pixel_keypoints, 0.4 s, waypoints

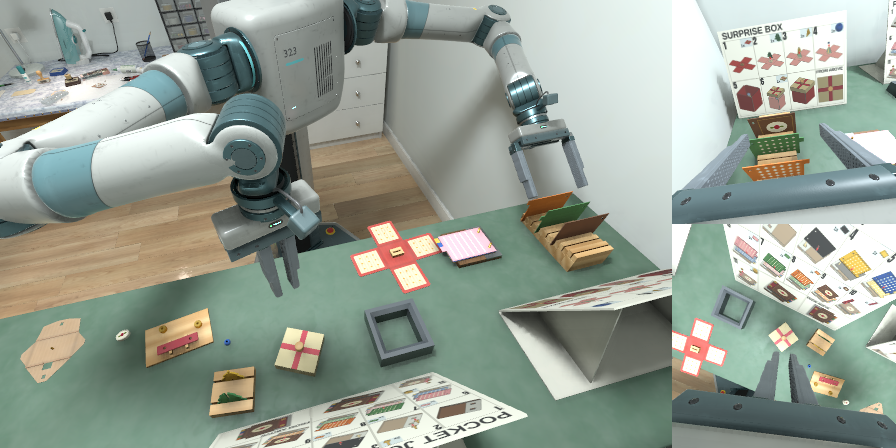R -82 93 538, 3 71 70, -85 39 -36, 18. L 543 -89 837, 23 96 -16, -97 21 -14, 128. Base. Camera 707, -4 -69 -72

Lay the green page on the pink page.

R435507500 L704387542700455519751438519 B500500500
